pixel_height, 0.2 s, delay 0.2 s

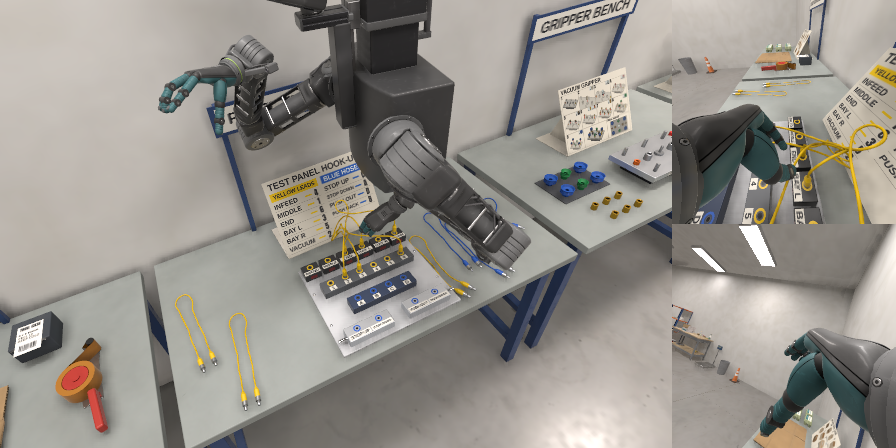R -323 373 751, -30 65 -70, -53 -72 -44, 96, tips 15 -12 123, 21 106 124, 4 106 125, -13 107 122. L 25 936 986, -32 87 38, 76 0 65, 14, tips 15 -26 124, 15 -68 126, 6 -43 74, -10 -41 66. Base. Camera 1109, -6 68 73, 100 9 0

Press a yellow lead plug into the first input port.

R195118736 L360232179491502492499t500500500i500500500m500500500r500500500 B500500500
